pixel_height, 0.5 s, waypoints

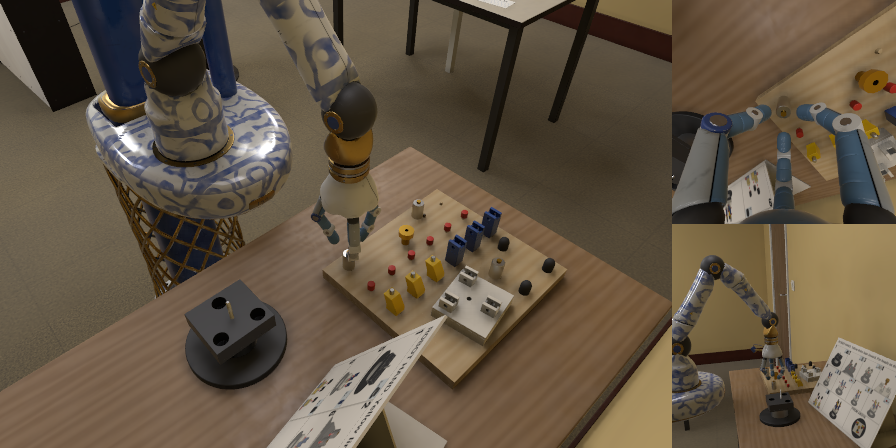R 10 619 574, 0 100 -1, 93 0 -38, 35, tips 0 -25 146, 22 13 147, -22 13 147. Base. Camera 704, -1 71 71, 100 2 0

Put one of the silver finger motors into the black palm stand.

R348252057500501500501t500500500i500501500m500500500 B500500500
